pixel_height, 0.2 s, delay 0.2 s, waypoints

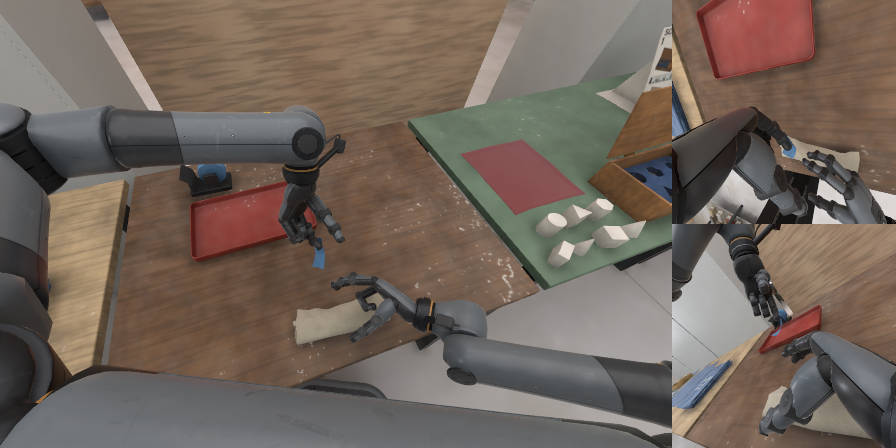R 22 542 173, -91 28 -30, -30 1 95, 94, tips 17 -8 123, 29 101 124, 6 104 125, -13 40 67. L -32 461 282, 46 60 -66, 68 -71 -17, 49, tips 13 11 122, 25 -66 125, 6 -44 75, -13 -40 66. Base. Head 6 54. Camera 632, 0 81 58, 100 0 0

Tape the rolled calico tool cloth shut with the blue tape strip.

R351308092507501479475t500513501i499487501m500487500r500500500 L320244156500500500478t504478502i500501500m500500500r500500500 B500500500 E496499
